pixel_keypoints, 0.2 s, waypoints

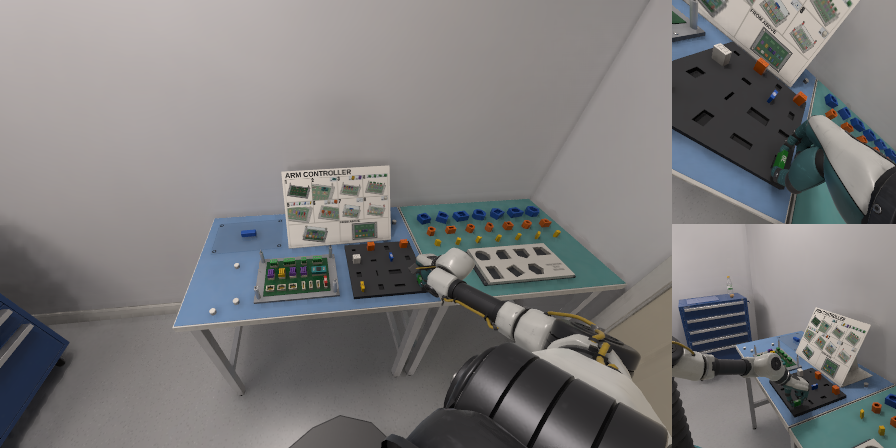R 286 188 891, 0 76 65, -10 -65 75, 11, tips 15 28 124, 15 65 125, 6 44 65, -10 41 58, -21 40 52. Base. Head -36 40. Camera 761, 1 -76 -65

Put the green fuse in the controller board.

R591543496584582501582575492t503526491i504476491m500500499r500501499l500501499 B500500500
